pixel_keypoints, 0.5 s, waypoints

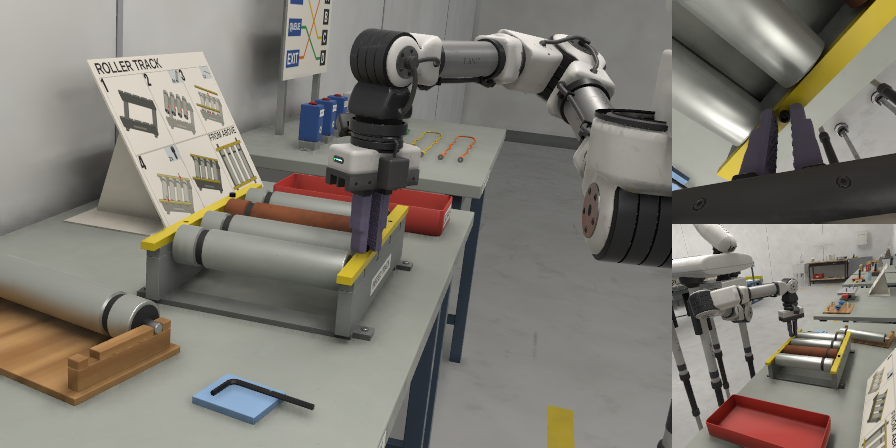R 38 22 968, -9 96 27, 78 -10 61, 14. Base. Camera 377, 9 -96 -27

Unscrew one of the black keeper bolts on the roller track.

R539383500517520518541528483 B500500500
